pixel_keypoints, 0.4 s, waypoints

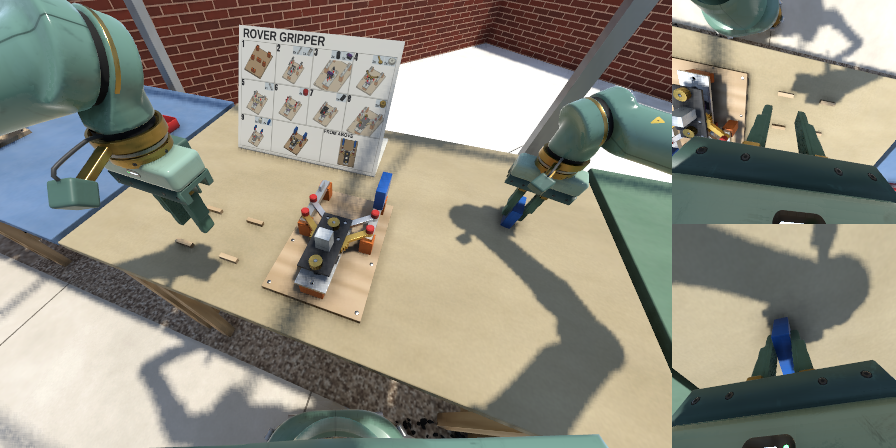R 392 -27 530, 0 62 78, -83 -44 34, 19. L -214 -7 363, 0 62 78, -93 -28 22, 33. Base. Camera 431, 0 -62 -78

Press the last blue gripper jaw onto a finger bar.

R721403470687476479673468472 L308389500 B500500500
